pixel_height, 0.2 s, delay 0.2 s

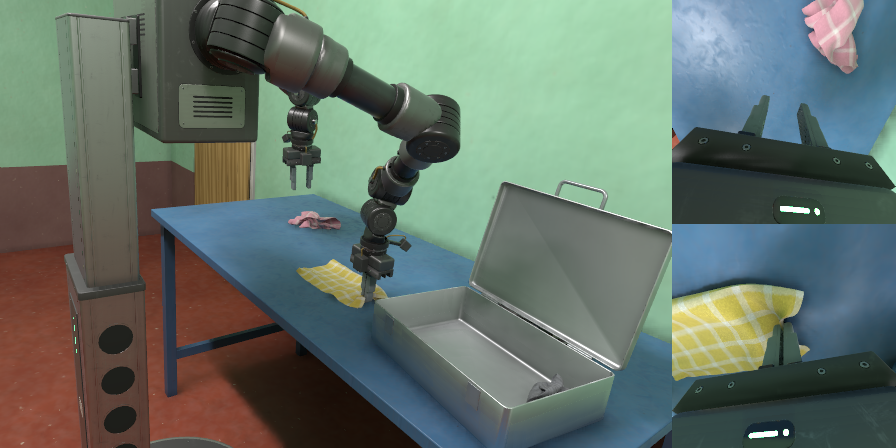R 116 527 1149, -3 100 5, 57 6 -82, 2. L -84 358 1581, 3 99 12, 90 -7 42, 40. Base. Camera 541, 2 29 96, 100 -8 0

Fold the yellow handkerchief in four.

R368292024499500499498 L300184182
